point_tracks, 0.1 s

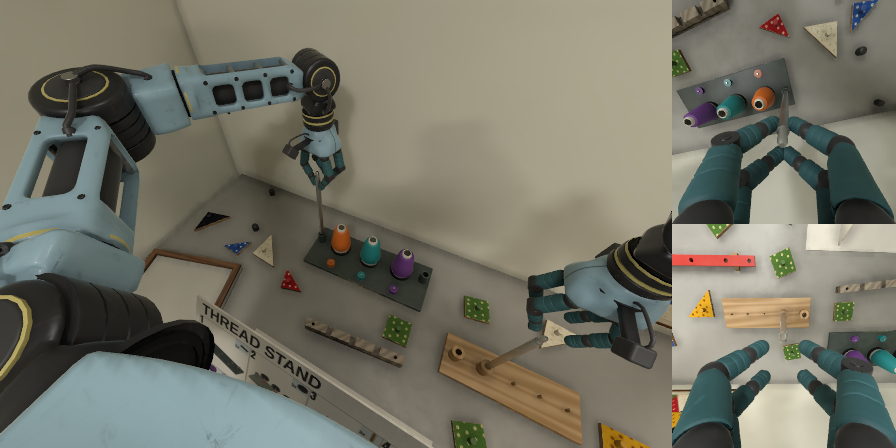R 316 139 377, 0 64 77, -89 -35 29, 29, tips 19 -23 131, 19 23 131, -19 23 131, -19 -23 131. L -29 -106 606, 3 65 76, -74 -49 45, 5, tips 19 10 131, 19 -11 131, -19 -5 130, -19 5 130. Base. Head 28 50. Camera 634, 0 -64 -77
0: (625.9, 280.2, 0.284)
1: (574.2, 327.4, 0.369)
2: (535.3, 311.5, 0.384)
3: (0.019, -0.023, 0.131)
4: (0.019, 0.023, 0.131)
5: (-0.019, 0.023, 0.131)
6: (-0.019, -0.023, 0.131)
10: (318.5, 129.5, 0.515)
11: (318.7, 175.1, 0.611)
12: (326.4, 179.5, 0.600)
13: (0.019, 0.010, 0.131)
14: (0.019, -0.011, 0.131)
15: (-0.019, -0.005, 0.130)
16: (-0.019, 0.005, 0.130)
base: (0.000, 0.000, 0.000)
head: (0.492, 0.876)

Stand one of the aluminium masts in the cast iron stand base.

0: (625.9, 280.1, 0.284)
1: (574.2, 327.4, 0.369)
2: (535.3, 311.5, 0.384)
3: (0.019, -0.024, 0.131)
10: (318.8, 131.1, 0.518)
11: (319.6, 176.6, 0.613)
12: (325.9, 180.2, 0.604)
13: (0.019, -0.013, 0.118)
14: (0.019, 0.027, 0.103)
15: (-0.019, 0.026, 0.107)
16: (-0.019, -0.026, 0.107)
head: (0.489, 0.876)
